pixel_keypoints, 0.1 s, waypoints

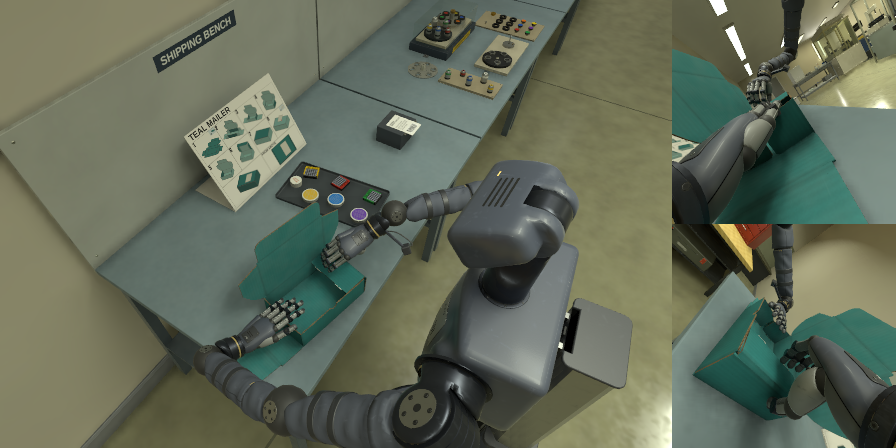R 6 115 1291, -49 53 69, -66 28 -69, 56, tips 15 11 124, 21 81 125, 4 82 125, -13 82 122, -27 83 109. L -142 312 1230, 53 26 81, -58 80 12, 28, tips 49 -105 75, 27 -143 97, 5 -154 102, -18 -145 98, -40 -123 85. Base. Camera 1152, -1 -63 -77

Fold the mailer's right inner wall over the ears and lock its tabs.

R519534494507553499492568509t500501500i500500500m500500500r500500500l500502500 L420665508444682505455658506t499500501i500500500m500500500r500500500l500508508 B500500500
